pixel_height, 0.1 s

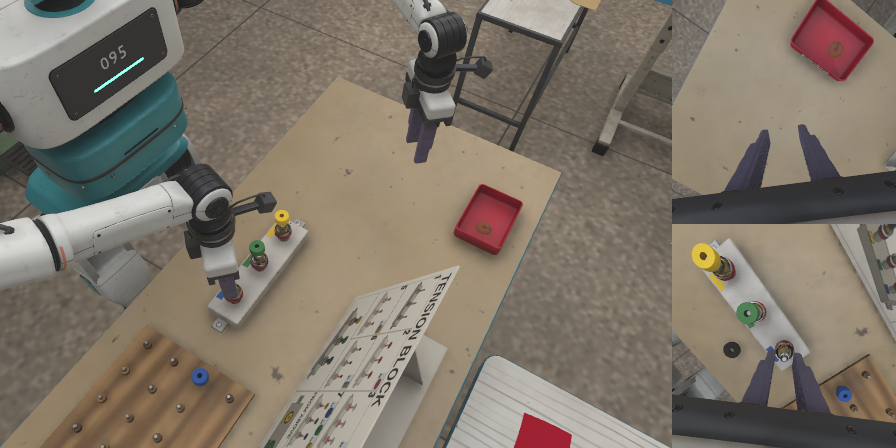R -160 837 442, 0 100 0, 26 0 -97, 26. L 187 786 724, 0 100 0, 21 0 -98, 44. Base. Camera 915, 3 83 56, 100 -3 0

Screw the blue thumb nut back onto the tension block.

R226278094500490500500 L416146130 B500500500
